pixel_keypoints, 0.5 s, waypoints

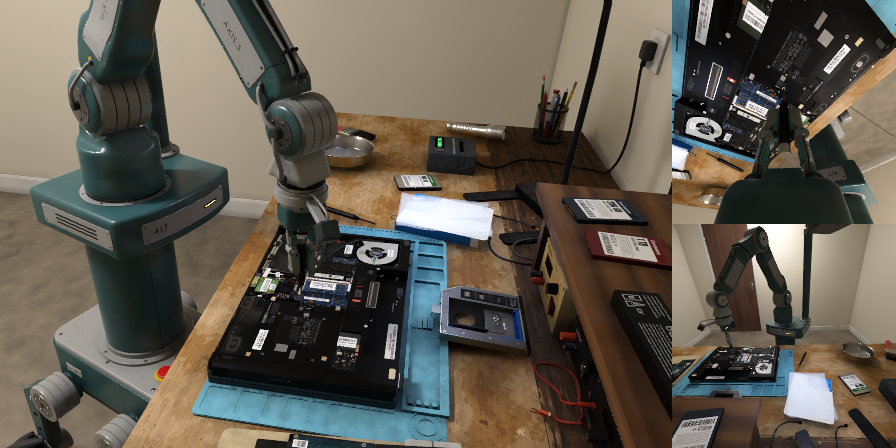R -48 54 759, -3 87 49, -90 19 -40, 9. Camera 540, 3 -87 -49

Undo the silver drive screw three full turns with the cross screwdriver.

R463433494471550487456549504
